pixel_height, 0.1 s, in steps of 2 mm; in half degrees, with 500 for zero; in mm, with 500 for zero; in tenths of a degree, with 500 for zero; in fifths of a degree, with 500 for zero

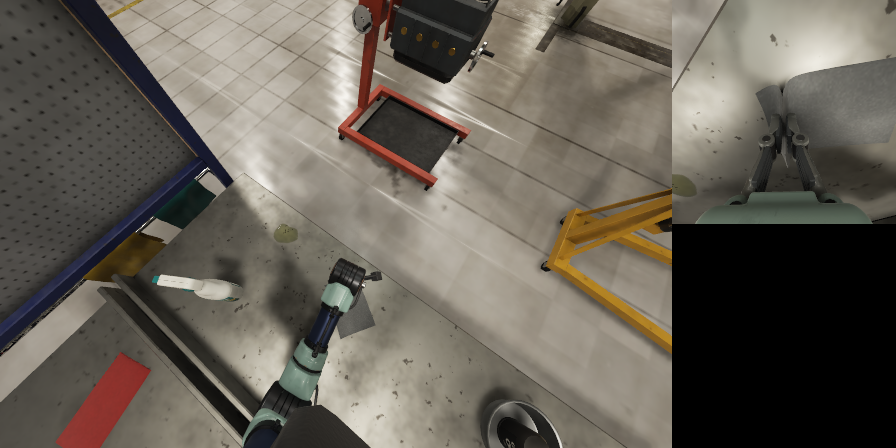R 25 784 84, -1 100 1, 22 2 -98, 4. Base. Head 37 69. Camera 1682, 0 93 36, 100 0 0

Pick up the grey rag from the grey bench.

R338281461499495500500 B500500500
